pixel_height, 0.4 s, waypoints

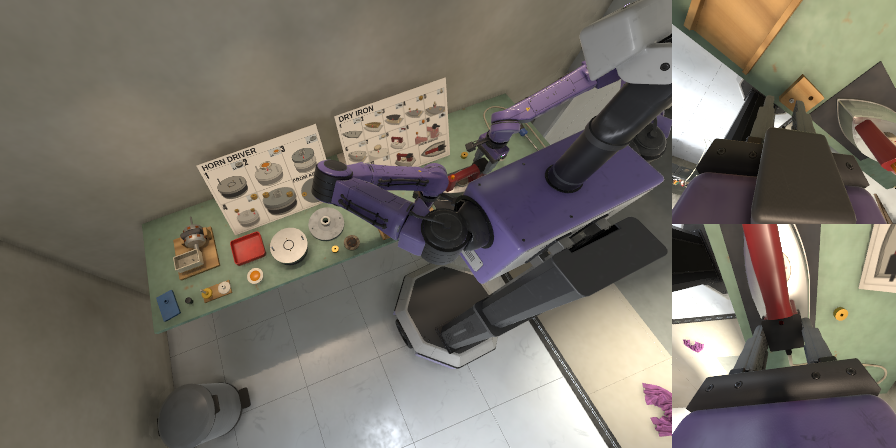R 438 998 685, 0 100 0, -43 0 90, 48. L 216 1037 525, 0 100 0, 60 0 80, 29. Base. Camera 1108, -8 90 43, 100 9 0

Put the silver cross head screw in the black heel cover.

R482163111500500500520 L422211071 B500500500
